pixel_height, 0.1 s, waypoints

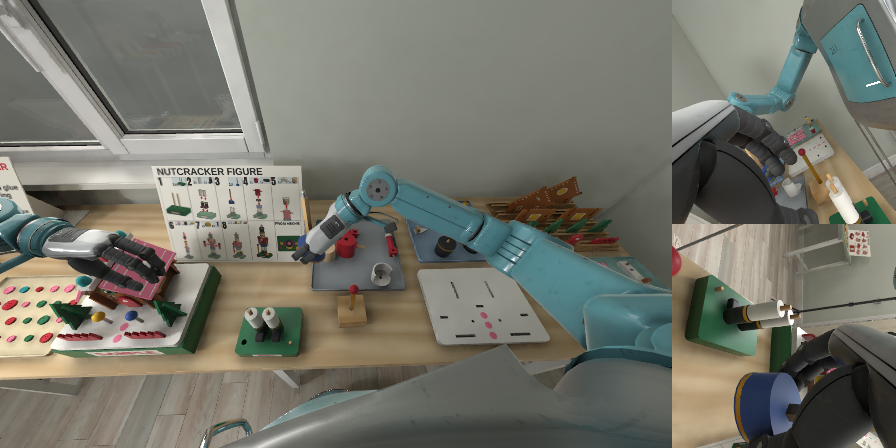R -57 438 318, -38 85 36, -67 1 -74, 48, tips 15 16 124, 24 78 125, 6 79 125. L -342 363 193, 54 82 -19, -84 53 -11, 43, tips 15 -18 124, 24 -76 126, 7 -76 126. Base. Head -16 48. Camera 624, 0 74 67, 100 0 0

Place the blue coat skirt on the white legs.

R289265196499469500486t502519497i499489498m500490498 L143278261501499500499t500500500 B500499500 E503498
